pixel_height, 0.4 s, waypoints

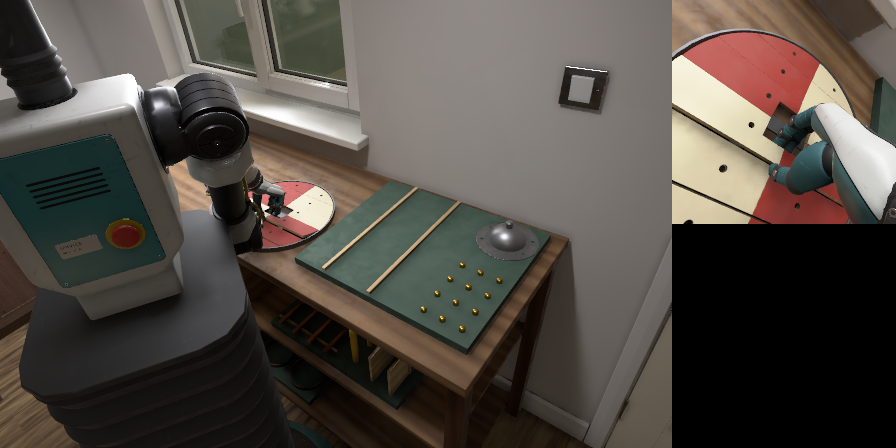R -290 789 1109, -12 98 -16, 65 20 74, 19, tips 16 30 124, 24 64 125, 6 64 125, -10 43 56, -22 42 51. Base. Camera 814, -6 60 79, 99 11 0

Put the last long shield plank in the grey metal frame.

R267214025500500500503t500498500i500502500m500502500r500500500l501499501 B500500500
